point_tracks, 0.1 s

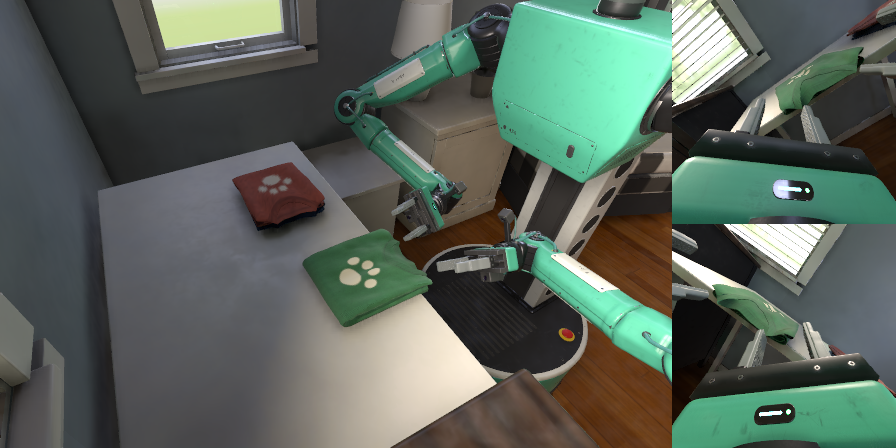R 157 0 895, -65 35 -68, -43 -90 -5, 55. L 239 88 798, -95 12 -30, -29 8 95, 54. Base. Camera 628, 0 -74 -67
0: (427.8, 206.7, 0.977)
1: (409.3, 237.6, 0.897)
2: (395.7, 208.6, 0.894)
10: (498.1, 257.1, 0.834)
11: (440.6, 265.1, 0.833)
12: (461.2, 266.2, 0.763)
base: (0.000, 0.000, 0.000)

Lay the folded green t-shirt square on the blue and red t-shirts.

0: (427.2, 206.2, 0.977)
1: (408.6, 239.2, 0.903)
2: (397.2, 209.1, 0.890)
10: (497.3, 255.6, 0.836)
11: (440.3, 267.3, 0.838)
12: (459.6, 263.6, 0.766)
